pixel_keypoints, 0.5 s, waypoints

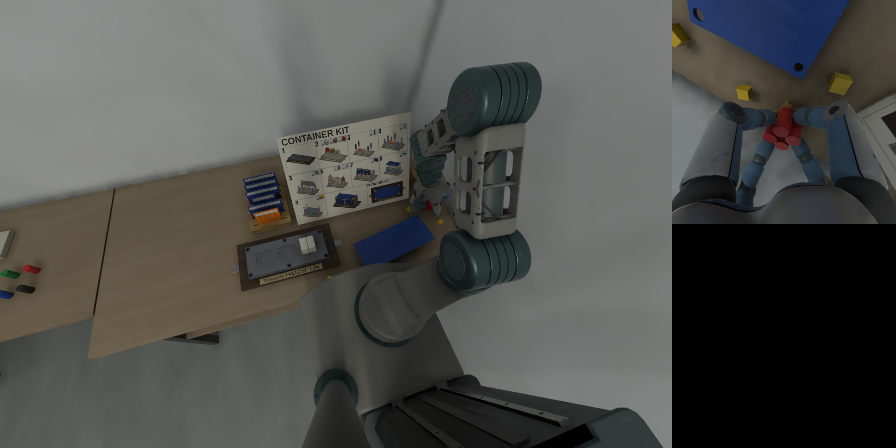R 345 -79 893, 38 34 86, -12 -90 41, 36, tips 0 -28 157, 31 0 157, 0 27 157, -33 0 157. Base. Head -17 62. Camera 786, 0 -47 -88

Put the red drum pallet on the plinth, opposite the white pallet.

R590437463594469471591454464t500512495i482500493m500482492r518500494 B500500500
